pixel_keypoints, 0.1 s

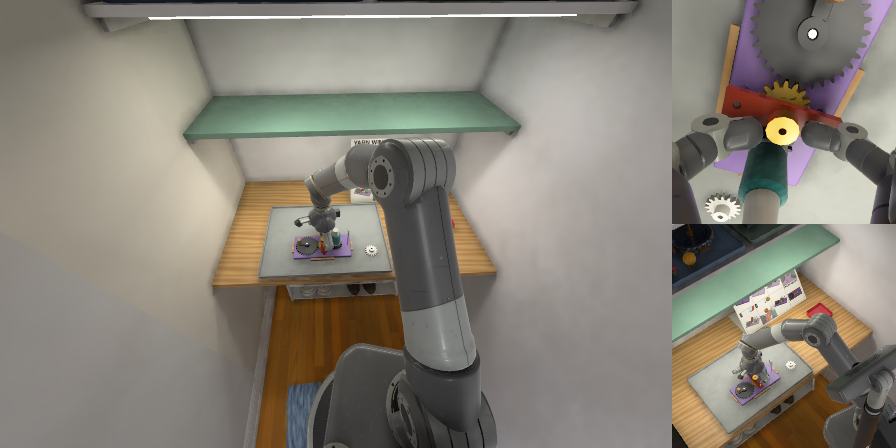R -48 63 907, 0 66 75, -32 -71 63, 29, tips 0 -29 157, 30 108 170, 0 24 159, -30 110 169. Base. Camera 787, 0 -66 -75

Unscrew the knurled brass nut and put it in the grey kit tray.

R486492499486531494489513504t500501500i500512490m500502500r500512491 B500500500
